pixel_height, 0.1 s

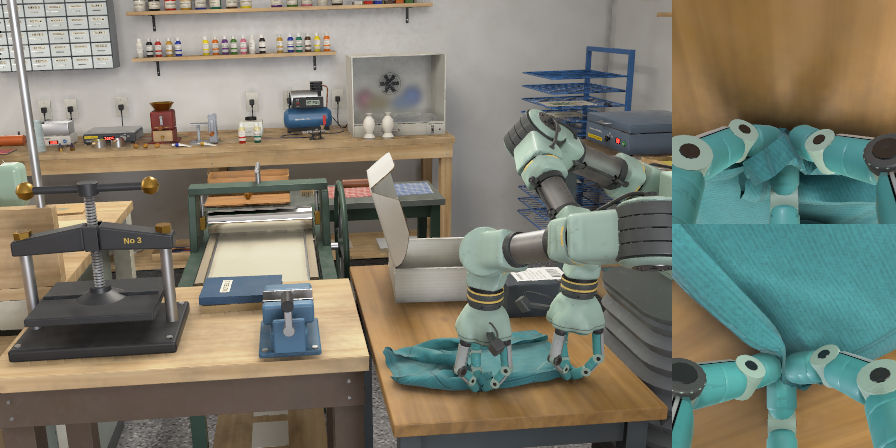R 393 612 1171, -3 100 1, 81 2 59, 1, tips 0 -9 142, 8 4 141, -7 3 141. L 229 611 1138, -3 100 4, -85 0 -53, 3, tips 0 12 143, 9 -4 143, -7 -4 142. Base. Camera 622, -1 27 96, 100 3 0

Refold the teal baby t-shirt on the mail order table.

R568373007501500500507t500515491i479488485m520490486 L479384008500500500506t500482490i477512483m521512485 B500500500
